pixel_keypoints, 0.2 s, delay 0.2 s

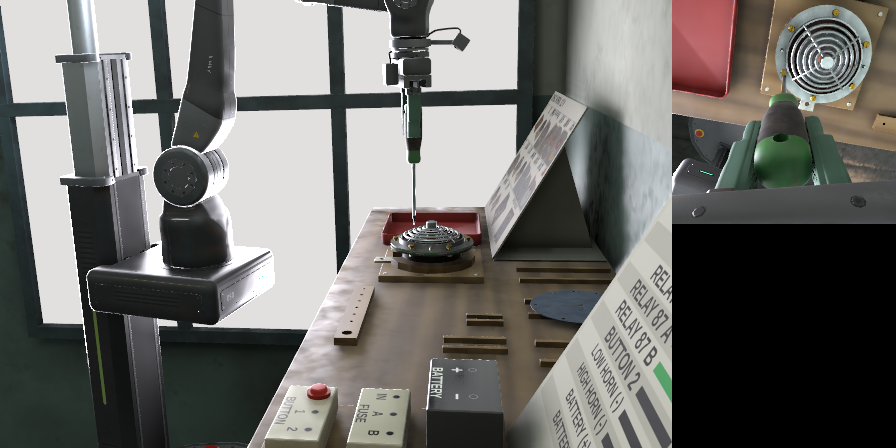R 130 -163 1293, 4 97 23, 12 22 -97, 31. Base. Camera 378, -4 -97 -23

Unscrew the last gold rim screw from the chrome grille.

R573251502581356494567359510 B500500500
